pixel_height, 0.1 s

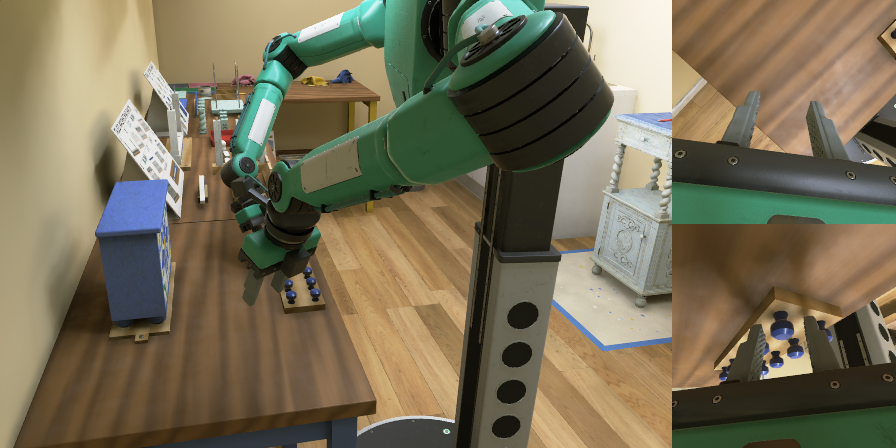R -129 588 1242, 45 82 -35, 61 0 79, 38. L -106 440 789, -31 90 29, 68 0 73, 46. Base. Camera 625, 0 39 92, 100 -1 0

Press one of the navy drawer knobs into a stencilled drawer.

R278251035 L263289185 B500500500
